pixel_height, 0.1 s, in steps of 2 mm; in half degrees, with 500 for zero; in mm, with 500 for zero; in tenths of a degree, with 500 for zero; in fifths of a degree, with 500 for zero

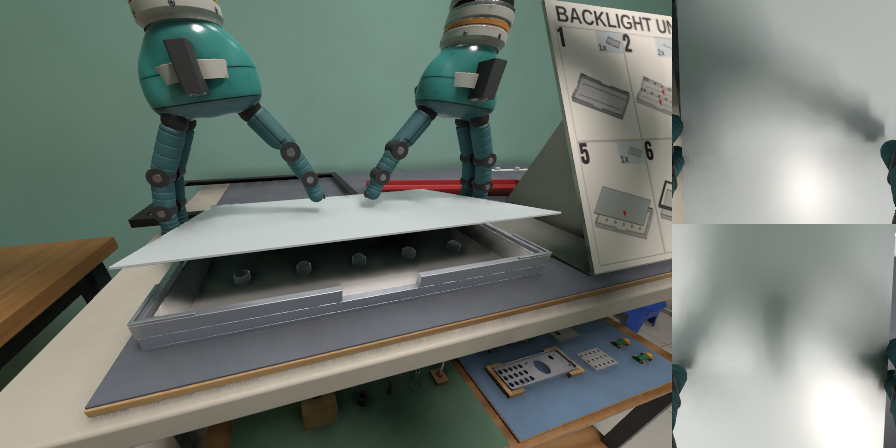R 118 87 278, -12 99 -4, 96 13 24, 126, tips 0 -75 145, 12 75 147, -12 75 146. L -96 86 227, 14 99 4, 96 -15 24, 126, tips 0 75 145, 12 -74 147, -12 -75 146. Base. Head -14 26. Camera 979, 0 44 90, 100 0 0

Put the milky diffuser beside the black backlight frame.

R425194443500500501492t500500500i500492502m500492502 L249209443500500500492t500500500i500504502m500505502
